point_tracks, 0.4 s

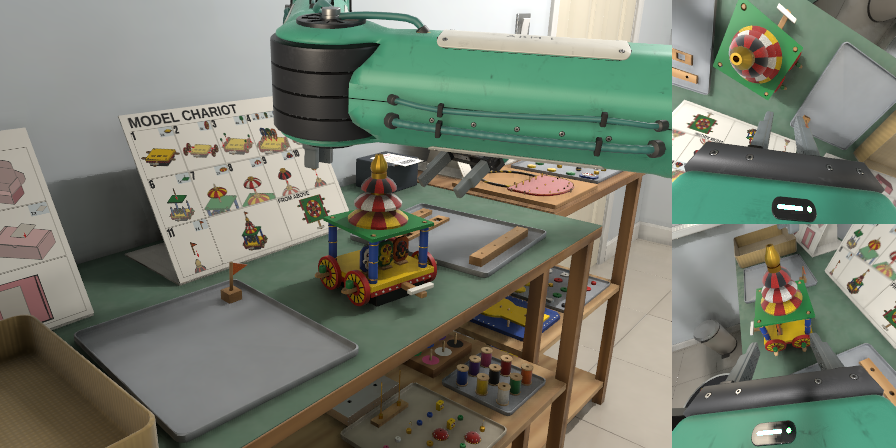R 182 -69 1042, -68 67 -29, -59 -27 76, 75. L -26 -100 923, -2 94 33, -49 28 -83, 31. Base. Camera 436, 0 -94 -33
0: (484.7, 138.0, 1.077)
1: (462.5, 188.8, 1.006)
2: (422.4, 176.9, 1.078)
10: (319.2, 74.8, 0.883)
11: (309.0, 159.6, 0.901)
12: (326.6, 153.3, 0.944)
base: (0.000, 0.000, 0.000)

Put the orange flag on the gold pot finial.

0: (484.7, 138.1, 1.077)
1: (462.5, 188.9, 1.006)
2: (422.4, 177.0, 1.078)
10: (296.5, 90.2, 0.883)
11: (290.8, 175.2, 0.898)
12: (299.9, 167.3, 0.946)
